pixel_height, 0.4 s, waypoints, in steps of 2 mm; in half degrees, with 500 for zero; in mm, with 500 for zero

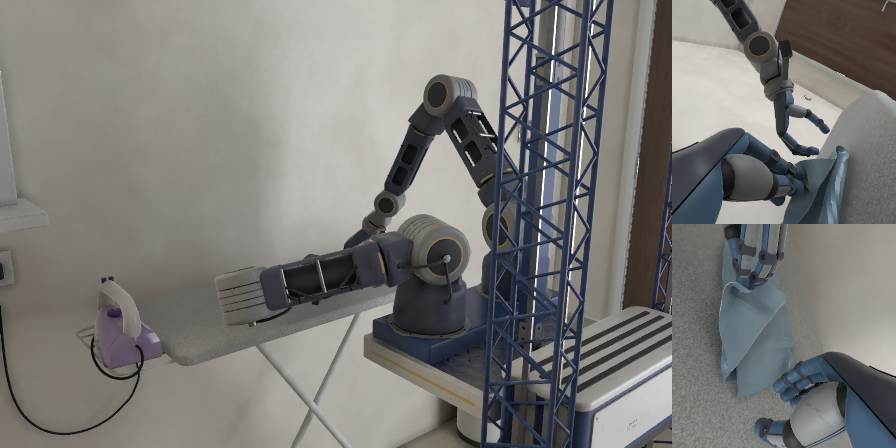R 59 570 1709, 12 99 10, -95 8 30, 30, tips 12 18 104, 18 60 105, 4 61 105, -10 61 102. L -36 565 1606, 29 67 68, -41 73 -55, 0, tips 11 -35 105, 19 -41 105, 4 -39 106, -10 -38 103. Camera 1498, 0 25 97, 100 0 0

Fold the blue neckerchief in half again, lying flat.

R362273457500532493501t500500500i500500500m500500500r500500500 L322277467500500500500t503484495i498508497m500505498r500500500
